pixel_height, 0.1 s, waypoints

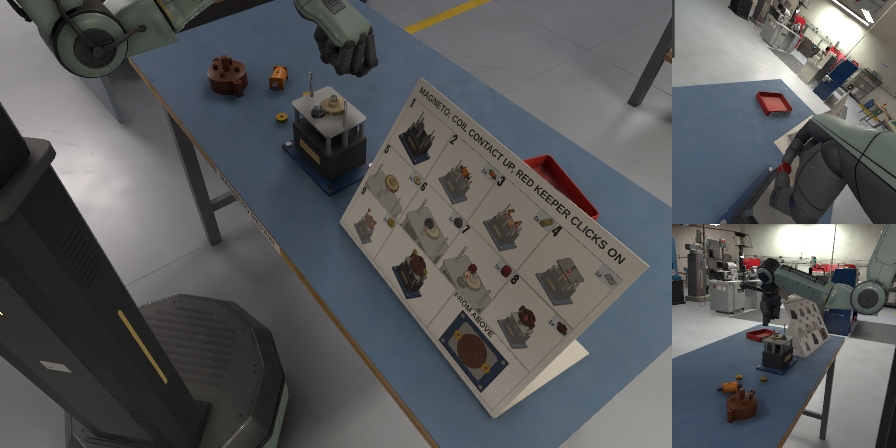R 10 559 826, 1 100 0, 79 -1 -61, 5, tips 23 38 128, 24 70 130, 8 54 76, -14 51 68. Base. Camera 738, -1 77 64, 100 2 0

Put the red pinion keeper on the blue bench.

R361063179501482499495t501505498i501495497m500500500r500499500 B500500500
